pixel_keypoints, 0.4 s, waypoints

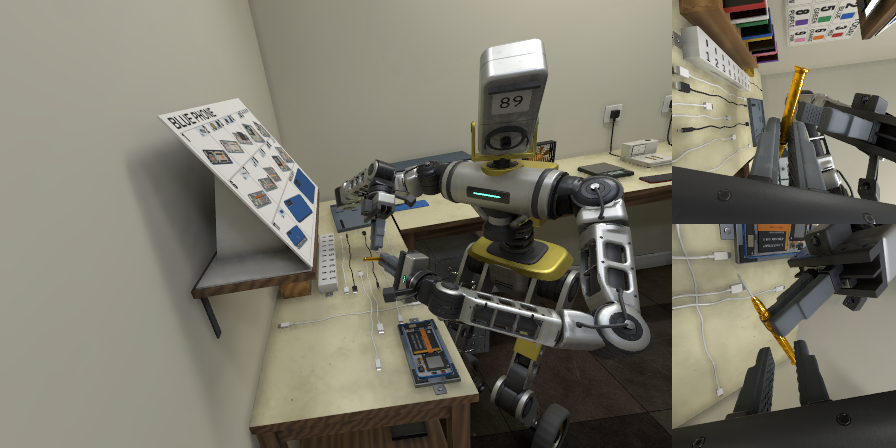R 104 52 832, -10 94 -34, 24 -31 -92, 20. L 124 91 823, -47 -30 83, 15 -95 -26, 9. Base. Camera 612, -17 -90 -41

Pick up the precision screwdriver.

R547457471544527496551524494 L580584503549547506546559499 B500500500
